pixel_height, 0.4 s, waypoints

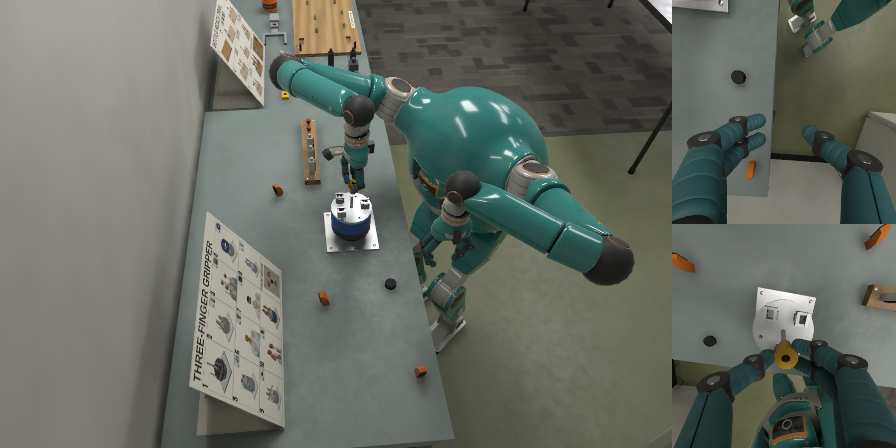R 48 951 938, -2 100 2, -29 -2 96, 18, tips 0 -18 145, 12 16 146, -12 18 146. L 259 981 720, 0 100 0, 99 0 12, 40, tips 0 29 145, 12 -28 147, -12 -28 146. Base. Camera 1153, 0 77 64, 100 0 0

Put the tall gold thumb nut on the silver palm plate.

R352187186500501501486t500519492i500486494m500484494 L443256172500500500501t500500500i500500500m500500500 B500500500
